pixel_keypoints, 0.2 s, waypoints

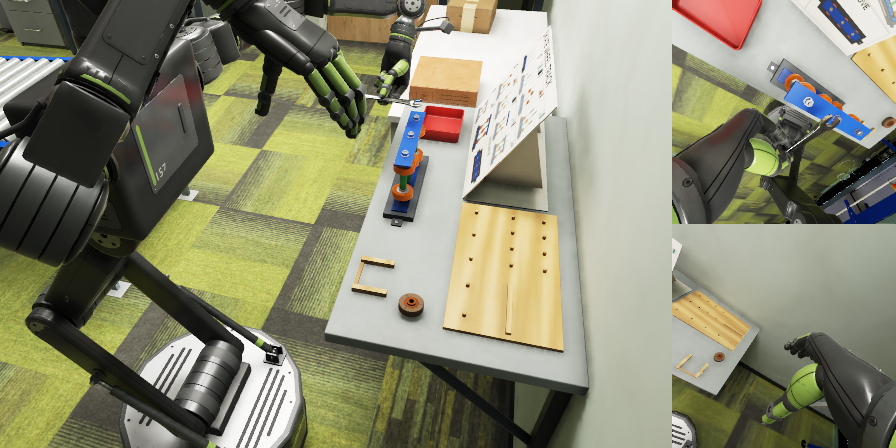R -32 -132 626, 3 75 67, 96 16 -22, 96, tips 15 -12 123, 21 106 124, 4 106 125, -13 107 122, -28 104 102. L 113 -296 1238, -51 76 -40, -22 -56 -80, 0, tips 14 -39 124, 23 -52 125, 7 -53 125, -10 -43 56, -22 -42 51. Base. Camera 1599, -3 -75 -67

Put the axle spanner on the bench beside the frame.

R465180500 L586247469555297488558309493t503481492i499511495m499507496r500501500l500500500 B500500500
